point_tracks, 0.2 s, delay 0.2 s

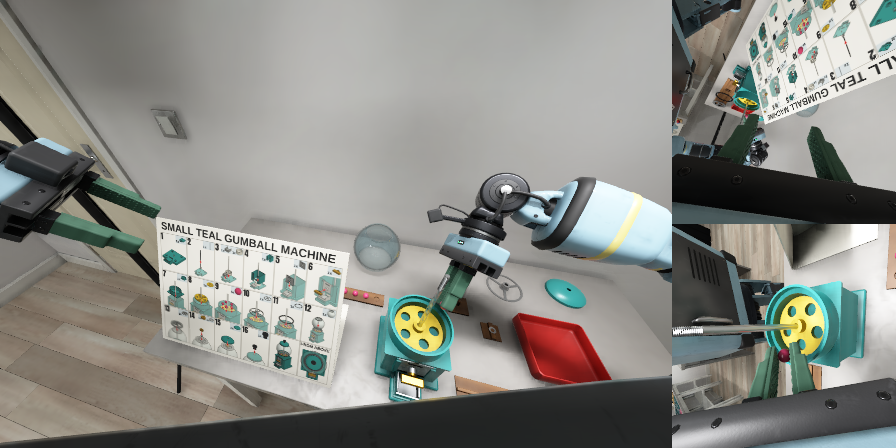R 200 139 410, -44 90 6, -1 -7 100, 15. L -264 1 301, 65 44 62, -25 -65 72, 59. Base. Camera 574, 0 -74 -67
0: (475.3, 240.5, 0.403)
1: (449.1, 303.1, 0.393)
2: (439.7, 295.4, 0.427)
10: (-3.2, 172.0, 0.226)
11: (148.9, 206.3, 0.329)
12: (126.1, 245.2, 0.272)
base: (0.000, 0.000, 0.000)

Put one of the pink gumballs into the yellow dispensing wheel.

0: (490.7, 249.3, 0.389)
1: (454.2, 308.6, 0.380)
2: (448.9, 303.8, 0.408)
10: (-3.1, 171.8, 0.226)
11: (148.9, 206.3, 0.329)
12: (126.2, 245.2, 0.272)
